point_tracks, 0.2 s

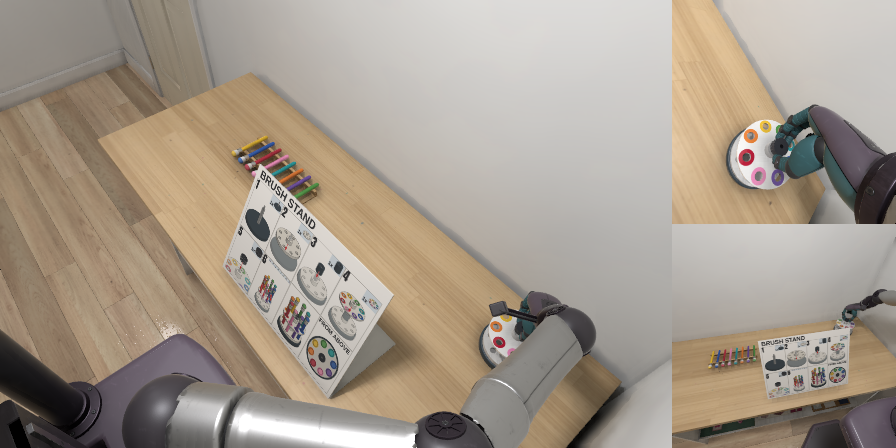R 384 211 967, -1 63 78, 35 -73 59, 20, tips 14 27 124, 24 63 125, 6 61 125, -10 40 62, -21 39 56. Base. Camera 1836, 0 -62 -79
0: (544.0, 296.7, 0.874)
1: (522.2, 335.1, 0.955)
2: (524.4, 318.4, 0.979)
3: (0.014, 0.027, 0.124)
4: (0.024, 0.063, 0.125)
5: (0.006, 0.061, 0.125)
6: (-0.010, 0.040, 0.062)
7: (-0.021, 0.039, 0.056)
base: (0.000, 0.000, 0.000)

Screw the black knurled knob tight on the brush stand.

0: (543.0, 298.3, 0.873)
1: (518.6, 331.2, 0.962)
2: (525.8, 324.1, 0.972)
3: (0.017, 0.043, 0.119)
4: (0.022, 0.054, 0.122)
5: (0.006, 0.054, 0.122)
6: (-0.010, 0.040, 0.059)
7: (-0.021, 0.039, 0.054)
